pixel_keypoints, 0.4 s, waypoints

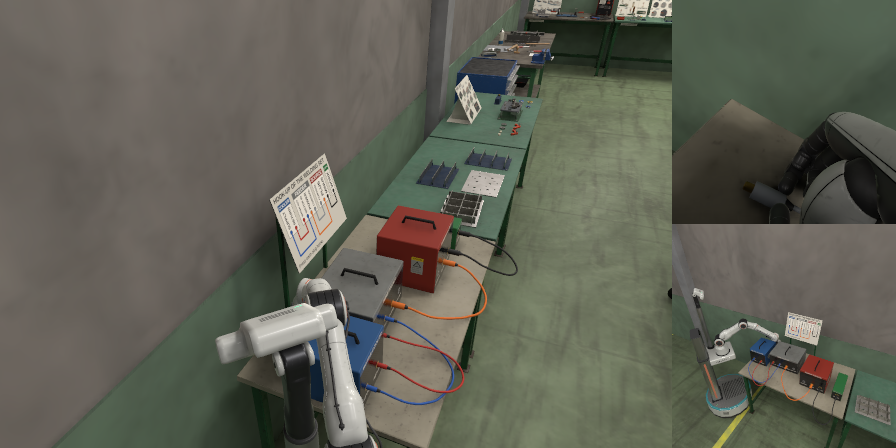R -191 477 1751, 10 95 29, -91 -4 42, 4, tips 25 43 155, 26 77 157, 9 62 92, -14 58 82, -31 59 74. Base. Camera 1318, -3 -85 -52

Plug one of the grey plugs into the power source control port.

R442650500448694500445694498t503523489i505479486m500502496r500502498l500500499 B500500500
